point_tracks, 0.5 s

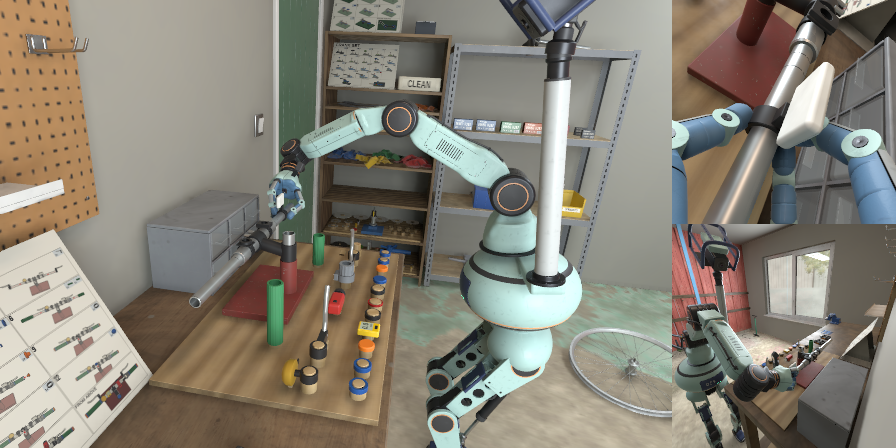R -163 -30 1193, -14 76 -63, -99 -12 7, 20, tips 0 -34 146, 8 6 144, -9 5 143. Base. Camera 1410, 5 -94 -34
0: (285.7, 182.2, 1.268)
1: (283.5, 213.2, 1.191)
2: (269.5, 211.5, 1.194)
3: (0.000, -0.034, 0.146)
4: (0.008, 0.006, 0.144)
5: (-0.009, 0.005, 0.143)
base: (0.000, 0.000, 0.000)

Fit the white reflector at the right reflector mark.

0: (277.9, 188.0, 1.198)
1: (272.1, 221.0, 1.122)
2: (263.0, 219.9, 1.123)
3: (0.000, -0.010, 0.137)
4: (0.002, -0.010, 0.136)
5: (-0.005, -0.008, 0.138)
